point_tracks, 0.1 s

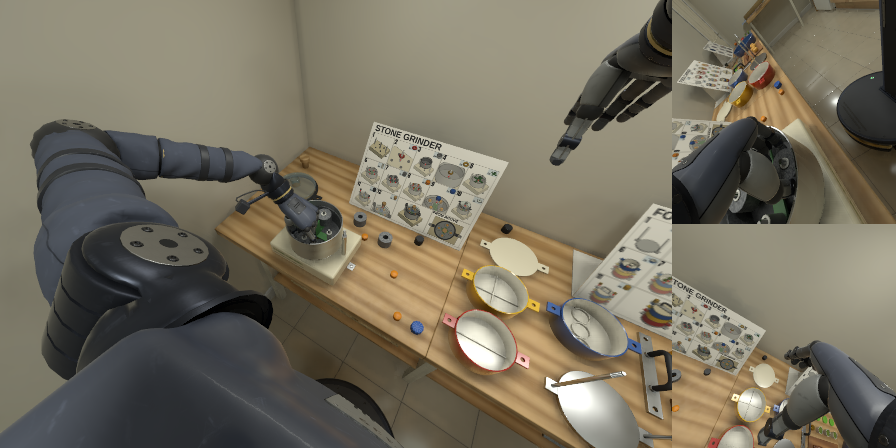R 319 -121 344, 0 62 78, 64 -60 48, 96, tips 15 -12 123, 21 106 124, 4 106 125, -13 107 122, -28 104 102. L -91 41 717, 2 61 79, -85 -41 33, 25, tips 15 -20 125, 15 -73 125, 6 -45 63, -10 -43 56, -22 -42 51. Base. Head 40 52. Camera 711, 0 -62 -78
0: (656.3, 26.1, 0.250)
1: (559.2, 154.4, 0.316)
2: (576.3, 117.5, 0.371)
3: (0.015, -0.012, 0.123)
4: (0.021, 0.106, 0.124)
5: (0.004, 0.106, 0.125)
6: (-0.013, 0.107, 0.122)
7: (-0.028, 0.104, 0.102)
10: (297.2, 210.0, 0.622)
11: (296.8, 233.9, 0.725)
12: (309.5, 240.6, 0.710)
13: (0.015, -0.020, 0.125)
14: (0.015, -0.073, 0.125)
15: (0.006, -0.045, 0.063)
16: (-0.010, -0.043, 0.056)
17: (-0.022, -0.042, 0.051)
base: (0.000, 0.000, 0.000)
head: (0.698, 0.900)

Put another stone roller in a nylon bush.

0: (655.6, 26.1, 0.250)
1: (558.8, 154.1, 0.317)
2: (576.0, 117.3, 0.372)
10: (297.2, 209.9, 0.622)
11: (299.0, 235.0, 0.723)
12: (307.2, 239.4, 0.713)
13: (0.016, -0.038, 0.121)
14: (0.017, -0.056, 0.121)
15: (0.006, -0.044, 0.063)
16: (-0.010, -0.044, 0.055)
17: (-0.021, -0.041, 0.051)
head: (0.697, 0.900)
